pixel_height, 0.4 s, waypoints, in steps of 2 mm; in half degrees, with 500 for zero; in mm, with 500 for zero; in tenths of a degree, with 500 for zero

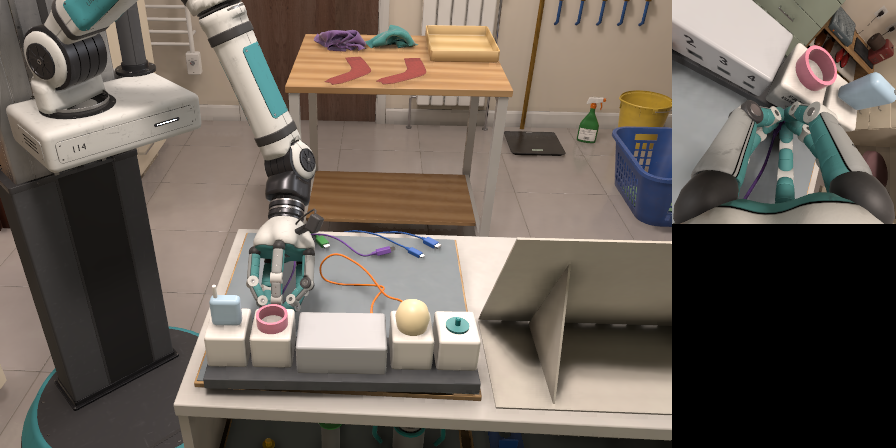R -93 644 782, -5 62 -79, -93 25 26, 6, tips 0 -10 144, 9 -3 144, 6 8 144, -5 12 145, -12 -7 145. Base. Camera 1560, 0 53 85, 100 0 0

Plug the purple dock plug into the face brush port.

R278309458499500500494t500506496i491503494m494492494r505487493l510507493 B500500500
